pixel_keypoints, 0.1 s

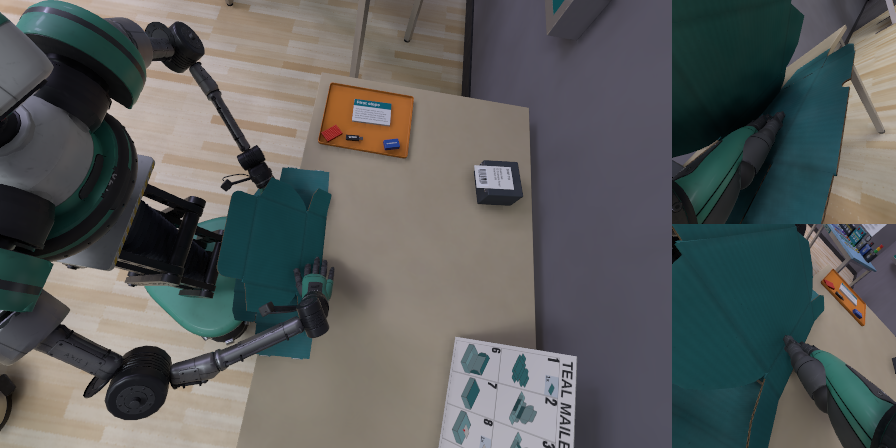R -69 199 912, -6 51 86, 4 -86 51, 24, tips 56 104 74, 28 133 107, 4 153 102, -18 144 98, -39 120 88. L -171 -7 1073, 14 56 81, -57 -63 53, 30, tips 56 -104 75, 27 -143 97, 5 -153 102, -17 -144 97, -40 -123 85. Base. Camera 1756, 5 -33 -94

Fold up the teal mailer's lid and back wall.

R490599477488630483489611479t501500500i503495504l499502497 L436462506443490504448501513t500500500i499502502m499513512r500503503l500500500 B500500500
